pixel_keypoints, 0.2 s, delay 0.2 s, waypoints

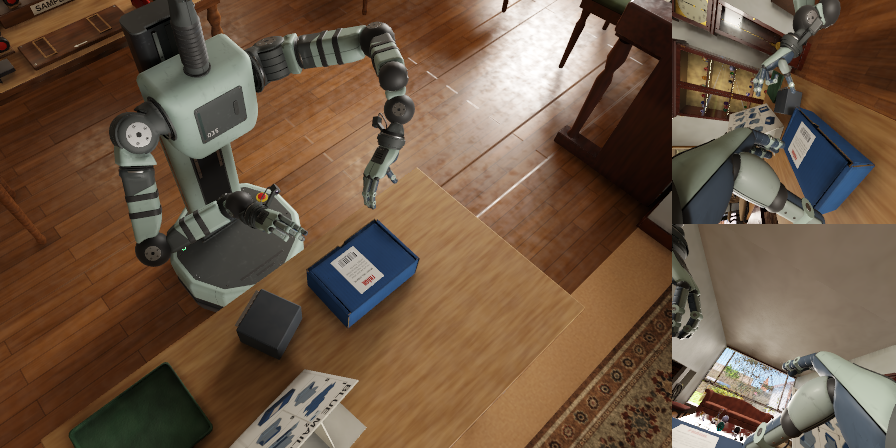R -82 29 1248, 84 55 2, 9 -9 -99, 81, tips 12 -10 103, 20 89 105, 5 89 106, -9 34 55. L 109 -80 1286, 24 74 63, 71 -58 41, 81, tips 13 10 103, 17 -86 105, 4 -90 105, -10 -91 102. Base. Camera 2017, 1 -54 -84

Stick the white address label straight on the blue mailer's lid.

done
